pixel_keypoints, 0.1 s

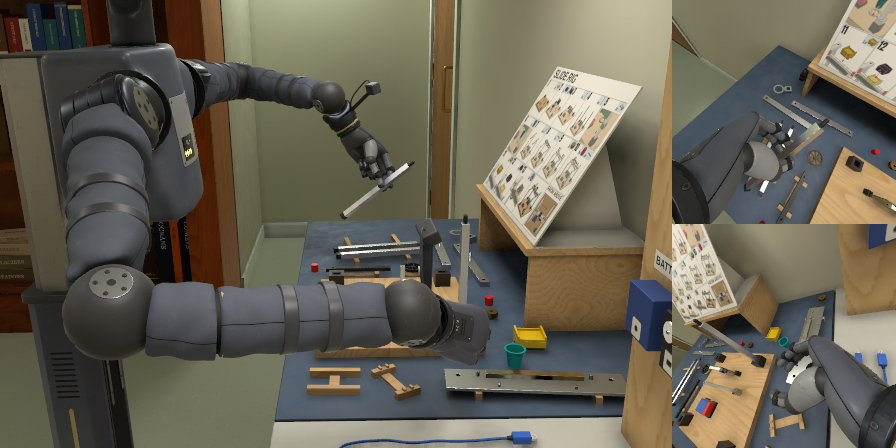R 153 140 929, -16 19 97, 97 19 13, 36, tips 15 22 124, 24 72 125, 6 73 125, -10 40 66, -21 39 60. L 104 -90 1443, 25 92 -31, -58 -11 -80, 8, tips 15 -36 124, 24 -59 125, 6 -59 125, -10 -42 56, -22 -42 51. Base. Camera 1362, -2 -95 -30

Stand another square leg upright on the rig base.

R636639500588640500622649500t500500500i500500500m500499500r500501499l500500500 L531365497543431492548434487t501487496i499505498m499507496r500501501l501501501 B500500500
